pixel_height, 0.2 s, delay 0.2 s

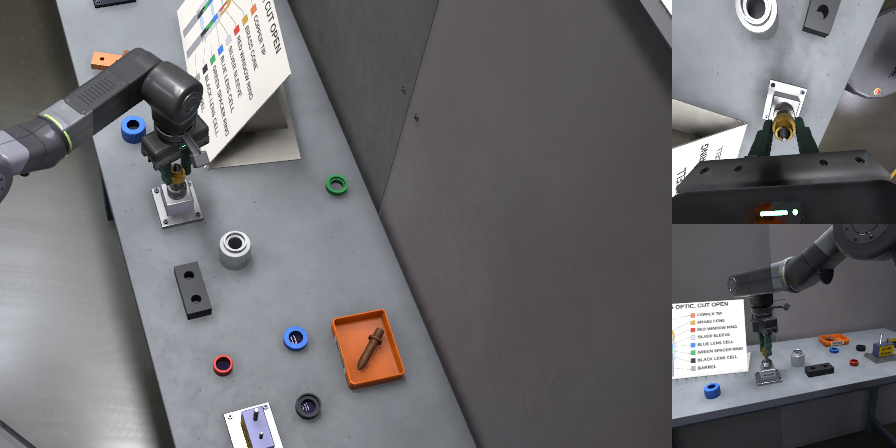R -118 1471 1025, 0 100 0, -78 -1 -62, 30. Camera 1582, 10 84 53, 99 -12 0

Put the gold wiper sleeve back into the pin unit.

R176176096500500500470
